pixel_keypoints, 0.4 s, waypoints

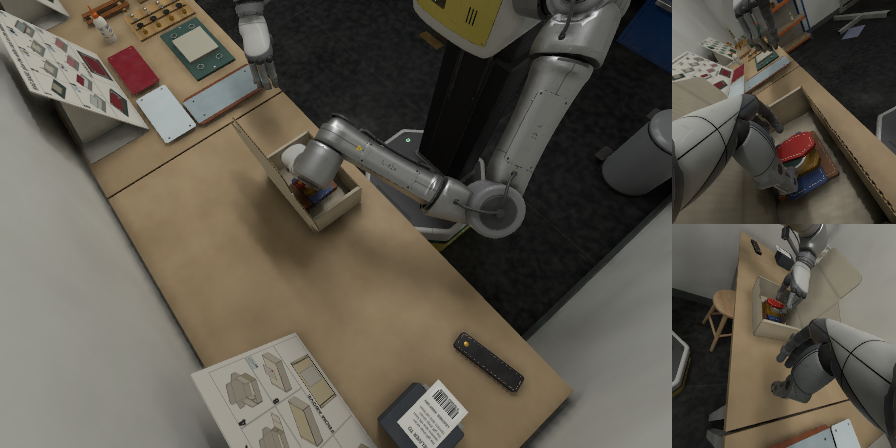R -174 -395 960, 5 40 91, 12 91 -40, 31, tips 15 27 134, 25 74 136, 7 74 135, -11 74 131. L -71 -128 917, 11 33 94, 64 70 -32, 40, tips 13 -12 129, 16 -89 130, 7 -47 80, -11 -43 71. Base. Camera 1654, -5 -40 -91

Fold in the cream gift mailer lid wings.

R424221499434268501435292498t500500500i500500500 L462386499480436497464411500t500500500i500501500m500500500r500500500 B500500500
